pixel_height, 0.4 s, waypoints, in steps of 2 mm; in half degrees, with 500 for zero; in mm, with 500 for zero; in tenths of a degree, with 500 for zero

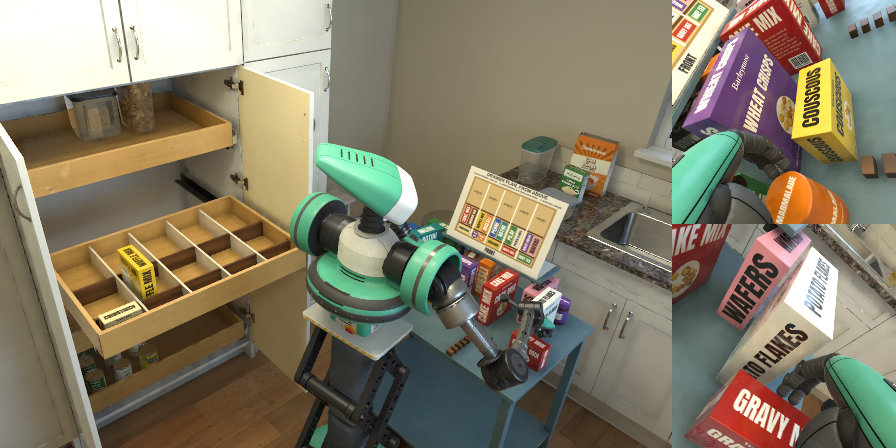R 718 1262 1418, 1 100 -1, 76 0 65, 61, tips 15 9 124, 23 84 125, 7 85 125, -10 41 66, -22 39 59. L 364 1253 1837, 1 100 1, -95 1 30, 66, tips 15 -6 124, 24 -88 125, 7 -87 125, -10 -40 66, -21 -39 59. Base. Camera 2153, 2 50 86, 100 -4 0

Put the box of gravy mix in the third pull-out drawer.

R531338446500500500486t500508500i500492500m500492500r500500500l500500500 L413264450500500500486t500492500i500508500m500508500r500500500l499500500 B500500500
